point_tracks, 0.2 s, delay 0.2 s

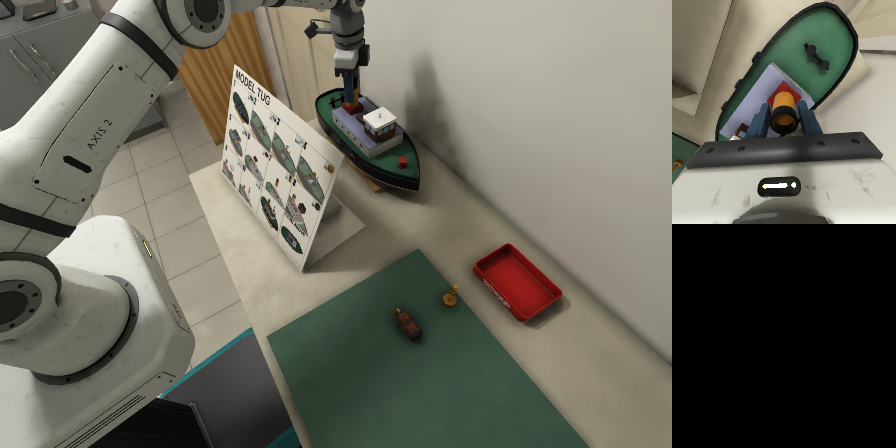R 40 -336 845, 9 56 82, 23 -81 53, 40. Base. Camera 675, -10 -56 -82
0: (347.9, 42.9, 0.746)
1: (348.3, 97.7, 0.829)
2: (353.2, 83.5, 0.861)
base: (0.000, 0.000, 0.000)

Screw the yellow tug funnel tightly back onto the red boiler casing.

0: (348.0, 42.5, 0.746)
1: (358.4, 95.3, 0.830)
2: (343.6, 85.3, 0.859)
